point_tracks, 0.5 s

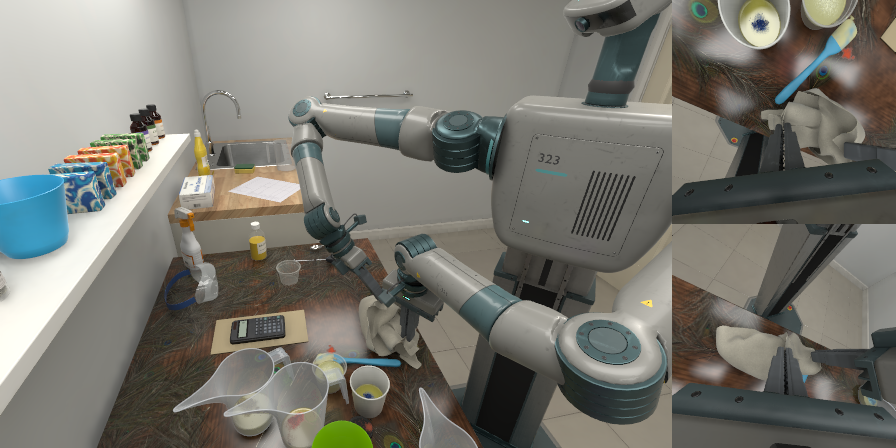R 118 190 914, 58 76 29, 32 11 -94, 2. L 175 267 849, 6 80 60, -76 -36 55, 3. Camera 1508, 0 -89 -46
0: (353.9, 262.3, 0.879)
1: (378.0, 294.3, 0.924)
2: (381.8, 296.9, 0.903)
10: (410.4, 299.8, 0.778)
11: (402.8, 330.0, 0.856)
12: (411.1, 335.1, 0.843)

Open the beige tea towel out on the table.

0: (353.8, 262.4, 0.880)
1: (378.0, 294.3, 0.925)
2: (381.8, 296.9, 0.903)
10: (407.1, 314.0, 0.806)
11: (403.2, 341.1, 0.887)
12: (412.2, 346.0, 0.873)
